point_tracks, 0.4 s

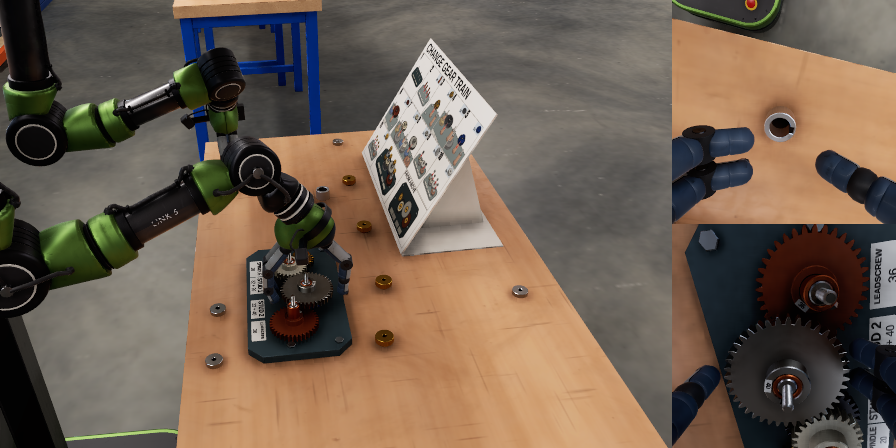R -44 102 1059, 2 84 54, -100 6 -5, 92, tips 0 -55 146, 12 54 147, -12 54 147. L -224 -122 1404, 2 84 53, -26 -51 82, 38, tips 0 29 129, 12 -27 131, -12 -27 131. Base. Camera 698, -2 -85 -53
0: (303.6, 223.8, 0.995)
1: (342.2, 285.2, 1.062)
2: (271.7, 289.4, 1.057)
3: (0.000, -0.055, 0.146)
4: (0.012, 0.054, 0.147)
5: (-0.012, 0.054, 0.147)
10: (222.2, 111.7, 1.340)
11: (227.0, 158.9, 1.428)
12: (230.4, 171.1, 1.380)
13: (0.000, 0.029, 0.129)
14: (0.012, -0.027, 0.131)
15: (-0.012, -0.027, 0.131)
base: (0.000, 0.000, 0.000)

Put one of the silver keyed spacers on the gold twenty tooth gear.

0: (303.0, 209.1, 0.980)
1: (342.1, 272.3, 1.047)
2: (270.8, 276.5, 1.042)
4: (0.012, 0.055, 0.147)
10: (222.6, 112.3, 1.340)
11: (226.8, 159.5, 1.428)
12: (231.1, 171.8, 1.380)
13: (0.000, 0.029, 0.130)
